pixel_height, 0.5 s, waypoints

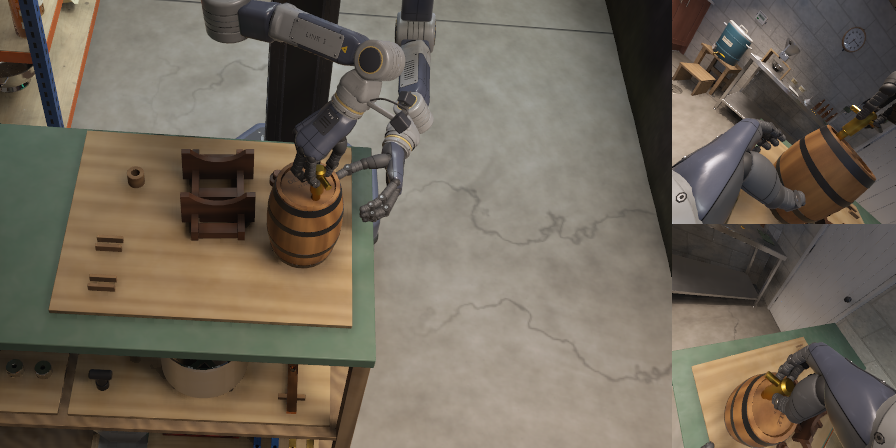R 88 1280 1042, 1 100 0, -81 1 -59, 15, tips 15 29 124, 23 59 125, 4 61 125, -10 43 56, -22 42 51. L 164 1421 1122, -86 14 -49, -49 0 87, 79, tips 15 0 124, 21 -94 125, 4 -94 125, -12 -95 122, -27 -93 108. Base. Camera 1543, 7 80 59, 100 -9 0

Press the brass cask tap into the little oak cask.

R318175260500500500485t499526490i498488495m501483491r500500500l500500500 L353191122500500500499t500500500i500501500m500500500r500500500l499497498 B500500500
